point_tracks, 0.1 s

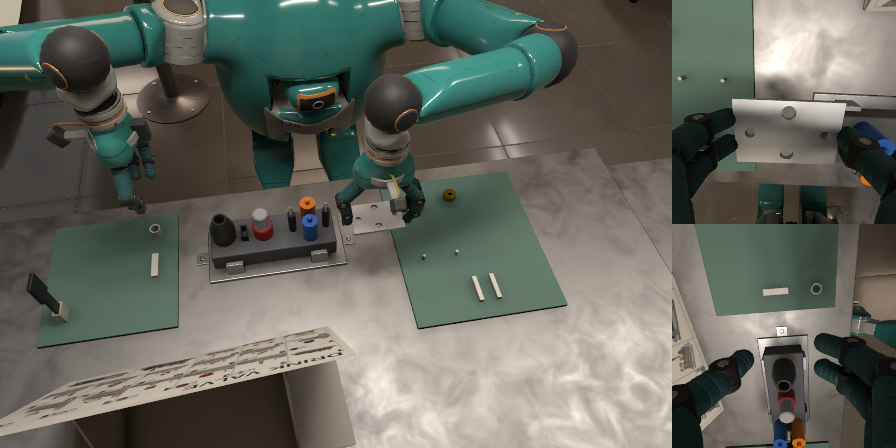R -296 -55 785, 0 57 82, -14 -82 56, 48, tips 0 -33 146, 12 32 146, -12 32 147. L 69 -16 841, -1 57 82, -99 13 -10, 79, tips 0 51 146, 12 -45 147, -12 -45 147. Base. Camera 821, 1 -57 -82
0: (111.0, 129.9, 0.686)
1: (137.8, 204.5, 0.766)
2: (140.8, 169.7, 0.804)
3: (0.000, -0.033, 0.146)
4: (0.012, 0.032, 0.146)
5: (-0.012, 0.032, 0.147)
10: (383.7, 163.7, 0.743)
11: (347.4, 216.8, 0.836)
12: (407.3, 209.0, 0.846)
13: (0.000, 0.051, 0.146)
14: (0.012, -0.045, 0.147)
15: (-0.012, -0.045, 0.147)
base: (0.000, 0.000, 0.000)

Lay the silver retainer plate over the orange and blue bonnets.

0: (111.0, 129.9, 0.686)
1: (137.8, 204.6, 0.766)
2: (140.9, 169.6, 0.804)
4: (0.012, 0.031, 0.146)
10: (366.0, 157.6, 0.744)
11: (336.1, 210.7, 0.838)
12: (387.1, 204.1, 0.846)
13: (0.000, 0.038, 0.146)
14: (0.012, -0.035, 0.147)
15: (-0.012, -0.035, 0.146)
